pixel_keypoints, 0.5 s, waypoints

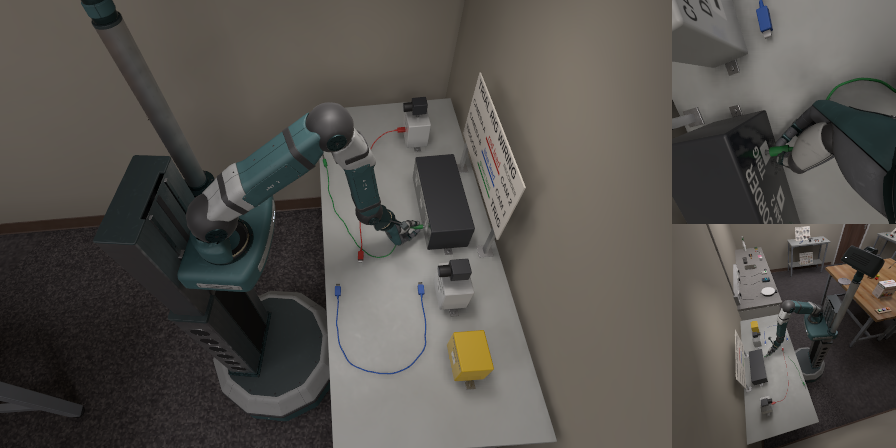R 257 12 1297, 84 -24 49, -14 77 62, 0, tips 6 38 122, 16 57 125, 6 45 63. Base. Camera 2024, -6 -54 -84

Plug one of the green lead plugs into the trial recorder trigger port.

R554518501585500501583507501t513530486i506469483m500500500 B500500499
